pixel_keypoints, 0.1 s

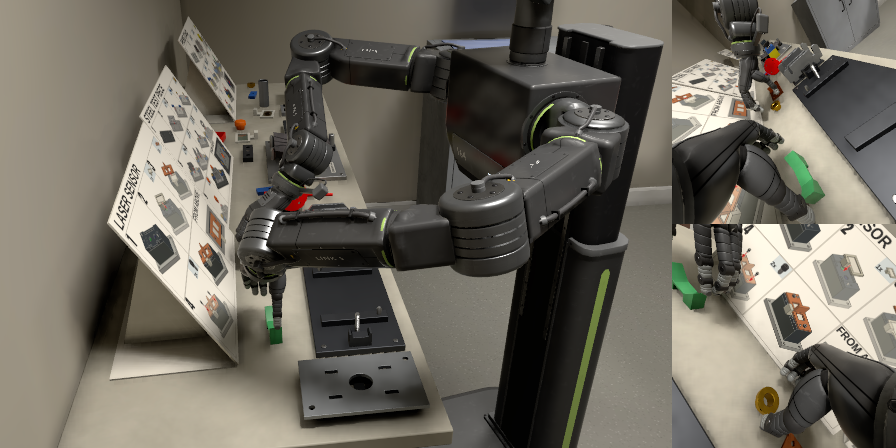R -134 47 1200, 0 89 46, -92 18 -34, 53, tips 13 7 105, 17 72 105, 3 72 105, -10 73 102, -24 74 92. L -102 132 1011, 0 88 47, 23 45 -86, 81, tips 12 8 104, 17 -88 105, 3 -87 105, -11 -88 103, -23 -86 87. Base. Camera 644, 0 -88 -47

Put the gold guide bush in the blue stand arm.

R427453502447532501414542502t500502500i500499500m500500500r500499500l501499500 L433527503t500500500i500501500m500501500r500501500l500500500
